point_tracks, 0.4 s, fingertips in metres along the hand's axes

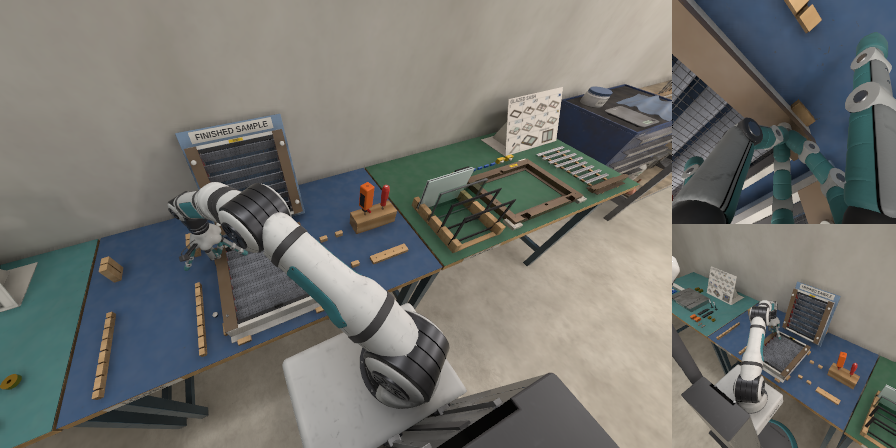R -440 110 915, -1 64 77, -32 -73 61, 0, tips 0 -6 143, 100 -32 140, 6 5 144, -6 4 144, -99 -32 140. Base. Camera 846, 0 -64 -76
0: (202.8, 232.8, 0.823)
1: (215.9, 254.9, 0.908)
2: (215.8, 250.6, 0.921)
3 thumb: (0.000, -0.006, 0.143)
4 index: (0.100, -0.032, 0.140)
5 middle: (0.006, 0.005, 0.144)
6 ring: (-0.006, 0.004, 0.144)
7 little: (-0.099, -0.032, 0.140)
base: (0.000, 0.000, 0.000)

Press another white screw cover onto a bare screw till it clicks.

0: (204.0, 234.6, 0.828)
1: (217.1, 256.5, 0.914)
2: (216.9, 252.2, 0.926)
3 thumb: (0.000, 0.002, 0.138)
4 index: (0.100, -0.033, 0.140)
5 middle: (-0.001, -0.001, 0.139)
6 ring: (0.001, -0.002, 0.139)
7 little: (-0.093, -0.030, 0.143)
